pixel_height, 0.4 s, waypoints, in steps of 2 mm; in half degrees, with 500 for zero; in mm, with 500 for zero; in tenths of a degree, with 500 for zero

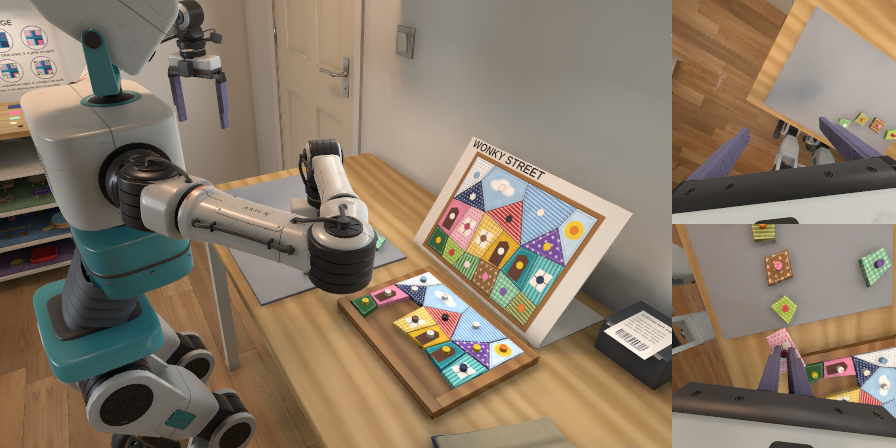R -25 595 796, 0 100 0, 99 0 13, 13. L -355 406 1211, 0 100 0, 92 0 -40, 128. Base. Camera 1451, 0 52 86, 100 0 0

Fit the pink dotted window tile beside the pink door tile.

R344274428500550499488 L202119522 B500500500
